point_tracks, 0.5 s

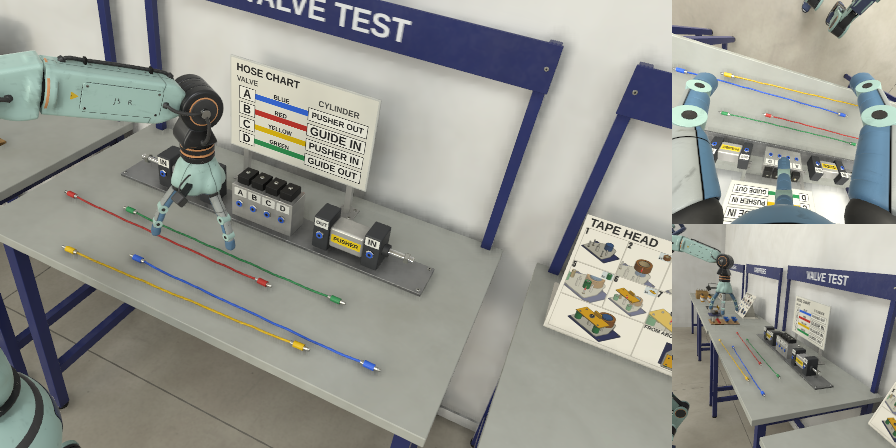R -258 -1 1098, -11 79 60, -77 -45 46, 142, tips 0 -82 147, 71 41 147, -71 41 147. Base. Camera 1032, 11 -79 -60
0: (197.4, 168.9, 1.026)
1: (228.7, 242.0, 1.060)
2: (172.7, 203.8, 1.135)
3: (0.000, -0.082, 0.147)
4: (0.071, 0.041, 0.147)
5: (-0.071, 0.041, 0.147)
base: (0.000, 0.000, 0.000)

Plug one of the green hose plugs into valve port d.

0: (196.6, 168.6, 1.025)
1: (227.9, 241.7, 1.060)
2: (172.0, 203.5, 1.135)
base: (0.094, -0.050, 0.193)
